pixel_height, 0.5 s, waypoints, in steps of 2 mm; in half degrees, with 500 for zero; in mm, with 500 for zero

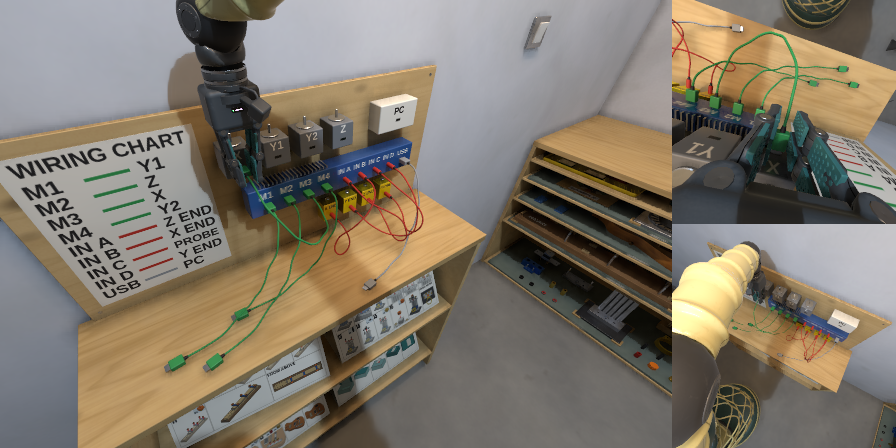R -162 278 483, 0 100 0, -84 0 -55, 19. Camera 1387, 0 64 77, 100 -1 0

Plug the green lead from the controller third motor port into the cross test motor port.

R244168555501500500481
